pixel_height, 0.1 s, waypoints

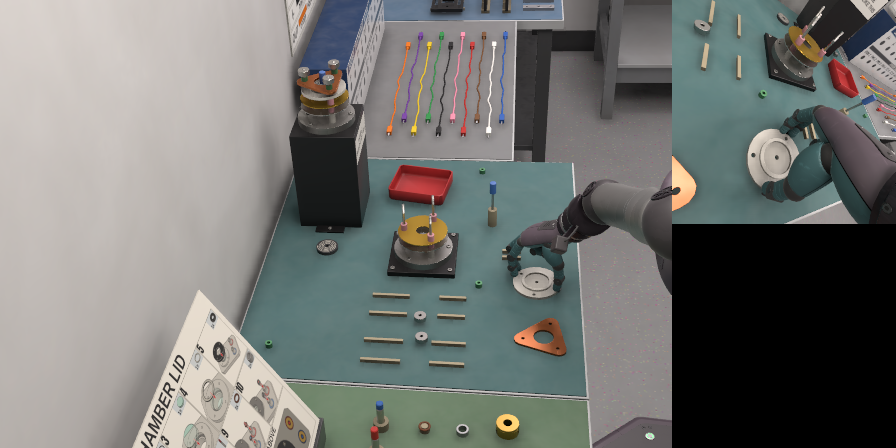R 277 1161 1350, 0 100 0, -76 0 64, 71, tips 15 4 125, 24 88 125, 6 93 125, -10 41 62, -21 39 57. Base. Camera 1180, -5 60 80, 100 8 0

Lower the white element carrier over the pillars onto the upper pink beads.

R535274023500499500484t500511500i500493500m500492500r500501498l500501499 B500500500
